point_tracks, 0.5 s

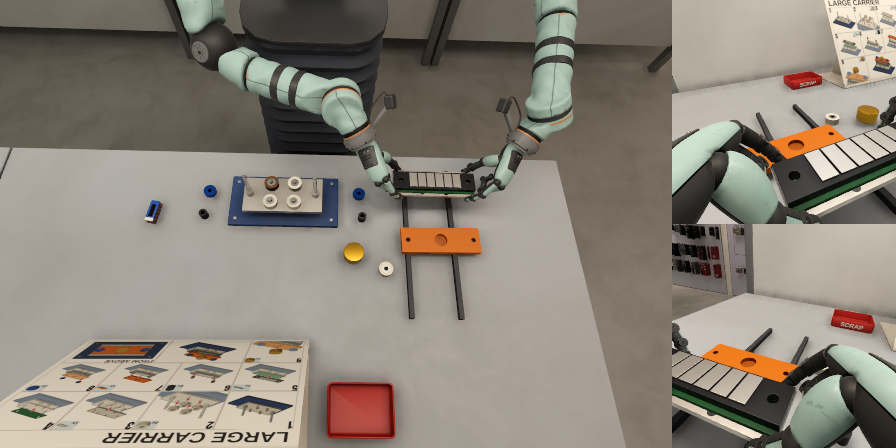R 130 -86 813, 63 31 71, -1 92 -40, 35, tips 12 6 105, 13 70 105, 5 38 52. L 277 -82 817, -67 28 68, 2 -92 40, 35, tips 13 -6 105, 12 -70 105, 5 -38 53. Base. Camera 792, 3 -39 -92
0: (364.1, 156.8, 0.728)
1: (396.5, 170.3, 0.824)
2: (397.9, 193.5, 0.802)
3: (0.012, 0.006, 0.105)
4: (0.013, 0.070, 0.105)
5: (0.005, 0.038, 0.052)
10: (524.4, 161.7, 0.735)
11: (465.5, 172.5, 0.828)
12: (468.5, 195.6, 0.806)
13: (0.013, -0.006, 0.105)
14: (0.012, -0.070, 0.105)
15: (0.005, -0.038, 0.053)
base: (0.000, 0.000, 0.000)

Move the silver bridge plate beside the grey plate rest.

0: (363.4, 171.5, 0.778)
1: (394.3, 185.6, 0.871)
2: (395.2, 201.6, 0.855)
3: (0.015, 0.034, 0.100)
4: (0.016, 0.043, 0.100)
10: (513.8, 175.5, 0.785)
11: (459.8, 187.3, 0.875)
12: (461.8, 203.3, 0.860)
13: (0.015, -0.034, 0.100)
14: (0.015, -0.043, 0.100)
